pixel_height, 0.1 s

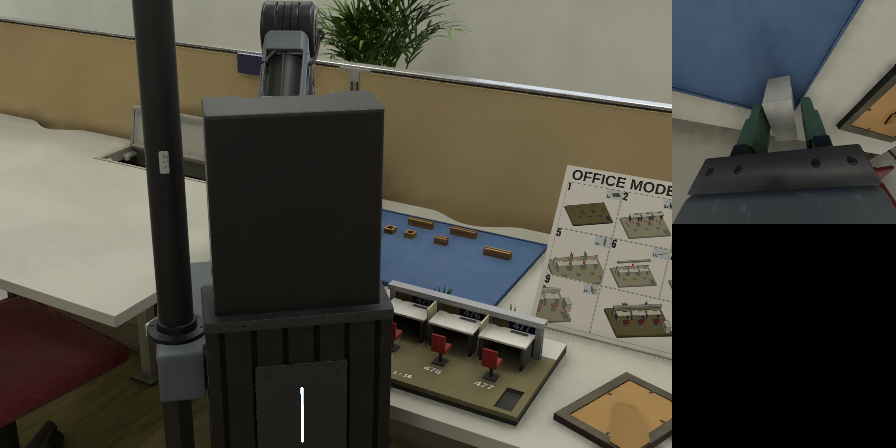R -65 752 1742, 1 99 -13, 8 -13 -99, 40. Base. Camera 812, 0 39 92, 100 0 0

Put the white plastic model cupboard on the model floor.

R303231058 B500500500
